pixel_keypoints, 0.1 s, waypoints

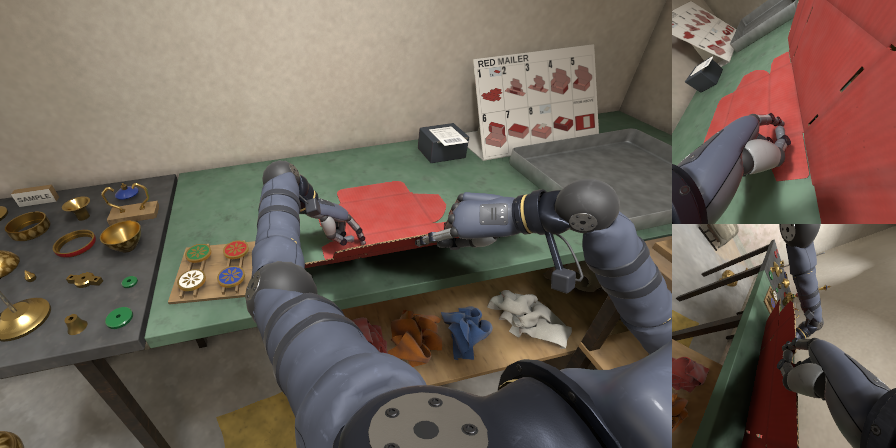R 214 27 691, -10 26 96, -99 -14 -6, 0, tips 33 78 94, 30 109 122, 5 40 64, -10 38 58, -22 37 55. L 0 56 884, 5 86 50, -87 28 -40, 0, tips 33 -78 95, 28 -111 121, 5 -41 64, -10 -38 59, -22 -37 54. Base. Camera 1444, -4 -78 -62

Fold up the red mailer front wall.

R628432558607468548597466548t500499500i497501499m500501500r500500500l500500500 L497470507495540504503536504t500501501i499506502m500500500r500500501l500500500 B499500500
